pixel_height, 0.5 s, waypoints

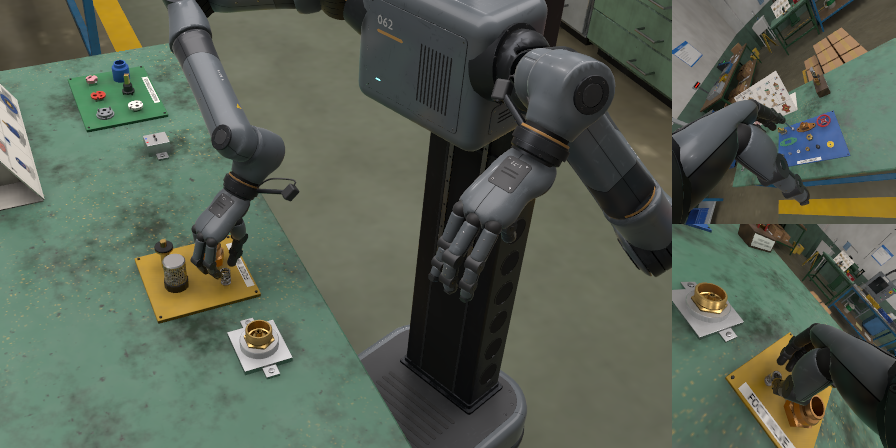R -178 1053 1185, 0 100 0, -73 0 -68, 21, tips 17 29 122, 25 67 124, 6 67 124, -13 40 66. L 183 676 787, 0 100 0, 73 0 68, 96, tips 17 13 122, 29 -106 123, 6 -107 125, -18 -107 121. Base. Camera 1106, 1 63 78, 100 -2 0

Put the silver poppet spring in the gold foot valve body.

R223268042500500500507t499495501i500502500m500502501r500500500 L477253430 B500500500
